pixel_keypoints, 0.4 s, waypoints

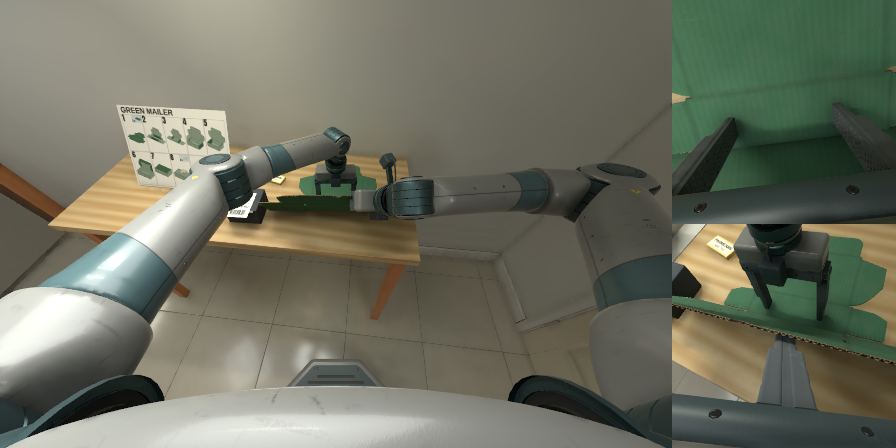R 54 -61 661, -34 -5 94, 94 -2 34, 0. L -1 -81 864, 0 62 79, 100 0 0, 110. Base. Head 0 52. Camera 1467, 0 -61 -79

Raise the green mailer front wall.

R538487503514486502520486502 L499435507517469506481469506 B500500500 E500500
